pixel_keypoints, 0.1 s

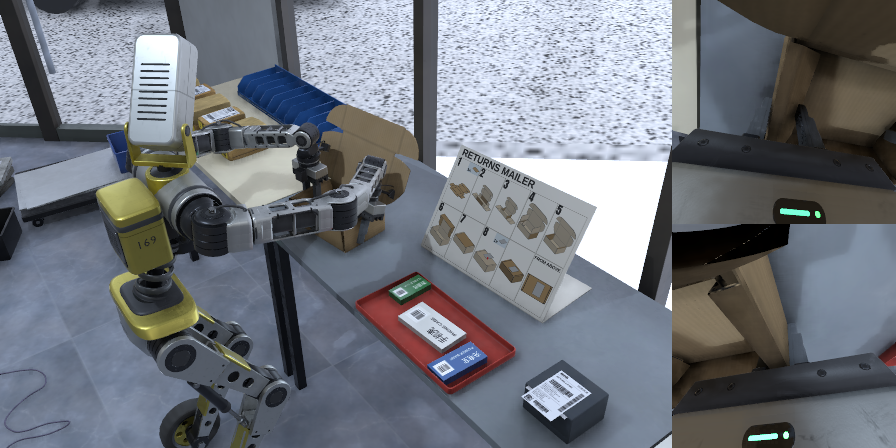R 62 38 1926, -19 92 35, 66 39 -64, 12. L -70 -80 2064, 7 82 56, 67 38 -64, 34. Base. Camera 1948, -7 -82 -57

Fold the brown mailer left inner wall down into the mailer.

R531463503518518500524524503 L472412504481467505471458503 B500500500
